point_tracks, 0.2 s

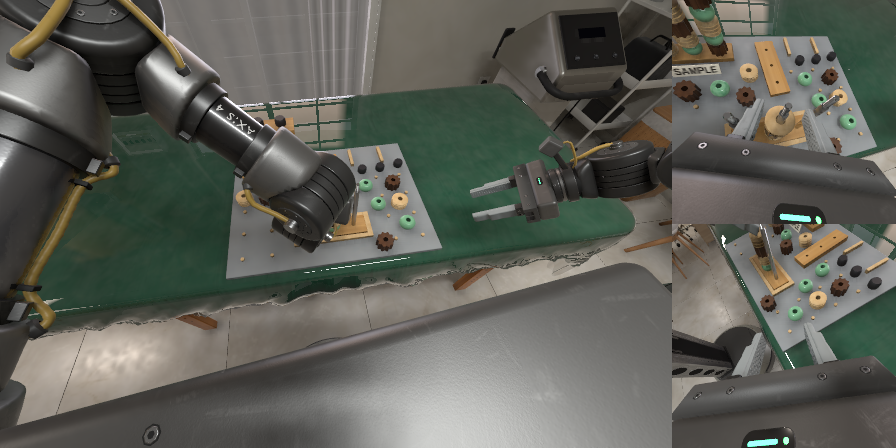R 306 -43 531, -75 22 63, 20 -83 52, 54. L -9 -63 561, 18 -28 94, 97 19 -13, 54. Camera 599, 0 -54 -84
0: (549.8, 185.8, 0.456)
1: (479.3, 217.3, 0.512)
2: (475.9, 190.1, 0.551)
10: (318.2, 207.0, 0.448)
11: (347.0, 198.3, 0.556)
12: (315.2, 192.5, 0.566)

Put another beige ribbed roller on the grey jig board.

0: (549.6, 185.7, 0.456)
1: (479.2, 217.2, 0.512)
2: (475.7, 190.0, 0.551)
10: (318.4, 212.4, 0.462)
11: (346.4, 202.9, 0.571)
12: (315.4, 197.1, 0.580)
